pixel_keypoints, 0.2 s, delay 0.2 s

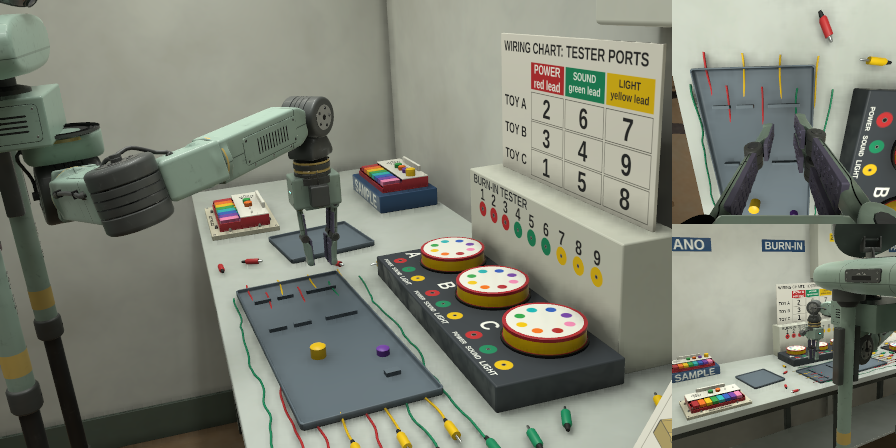R -28 52 1249, 8 94 32, 96 -16 23, 25. Base. Camera 522, -9 -95 -31

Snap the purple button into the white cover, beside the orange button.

R504472405496580407522573408
